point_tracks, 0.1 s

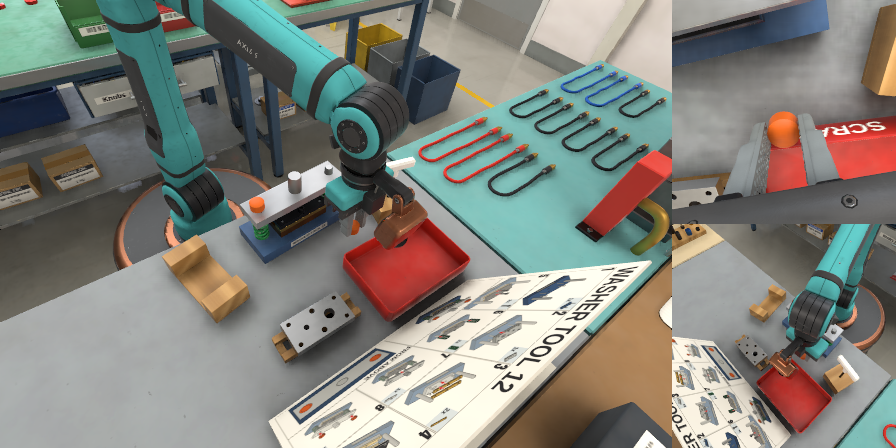R 32 1 655, -6 63 78, 76 -47 44, 25. Camera 575, 6 -63 -77
0: (360.1, 176.1, 0.562)
1: (343.2, 229.2, 0.645)
2: (361.3, 217.8, 0.665)

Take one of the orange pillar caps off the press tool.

0: (357.6, 191.1, 0.589)
1: (346.8, 237.1, 0.678)
2: (354.6, 232.1, 0.686)
